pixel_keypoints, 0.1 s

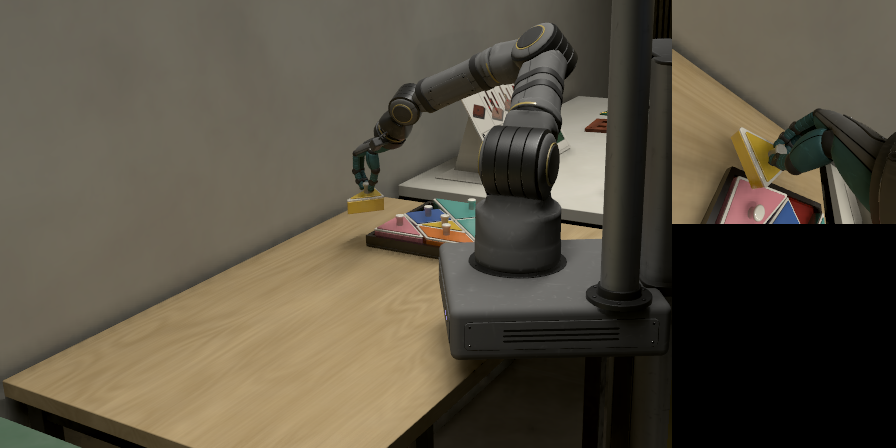R 64 -79 2043, 2 92 38, -64 -28 71, 7, tips 13 30 105, 18 50 105, 4 48 105. Base. Camera 1497, -4 -95 -31

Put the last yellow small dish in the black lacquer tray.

R552347520555432521548428519t501511497i499493498m501496498 B500500500
